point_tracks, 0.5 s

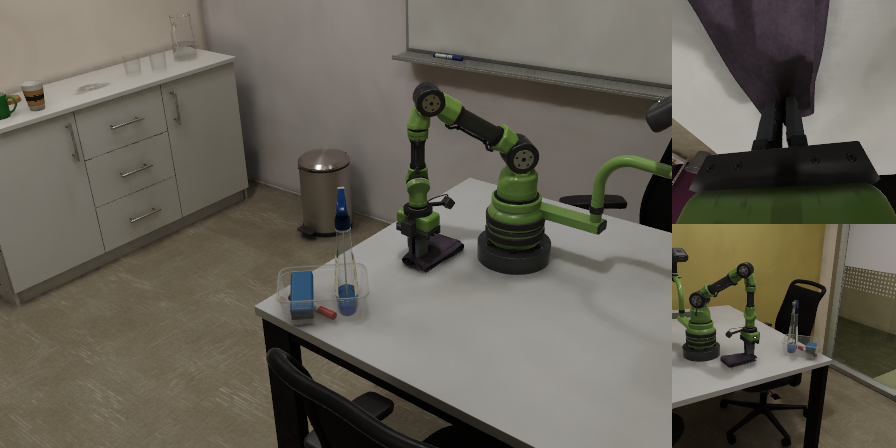R 202 62 1855, 6 89 46, 74 27 -62, 9. Camera 960, -6 -89 -46
0: (416.9, 204.3, 1.800)
1: (412.6, 246.5, 1.864)
2: (422.1, 250.0, 1.846)

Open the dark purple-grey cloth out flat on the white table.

0: (417.2, 202.5, 1.799)
1: (413.4, 244.9, 1.862)
2: (422.1, 248.0, 1.845)
